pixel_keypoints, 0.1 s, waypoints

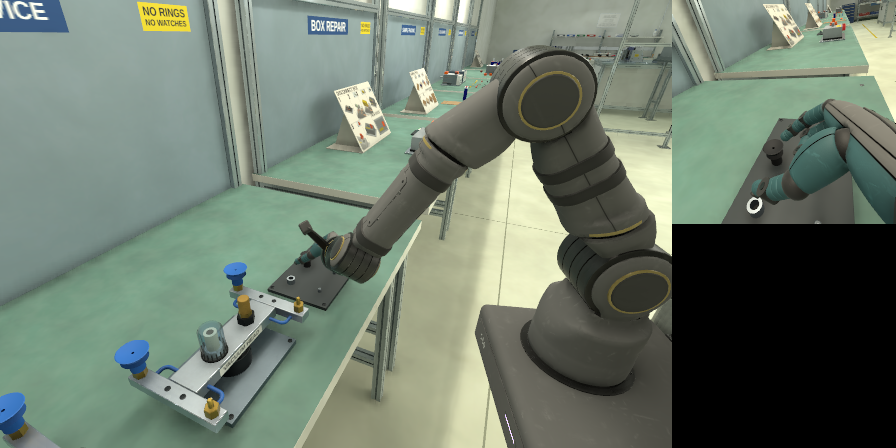R -59 61 732, -71 34 62, 48 -41 77, 34, tips 13 7 105, 13 72 105, 5 36 62. Base. Camera 1301, 0 -88 -48

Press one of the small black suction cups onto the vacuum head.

R523519551475550554491532554t500500500i500500500m500500500 B500501500
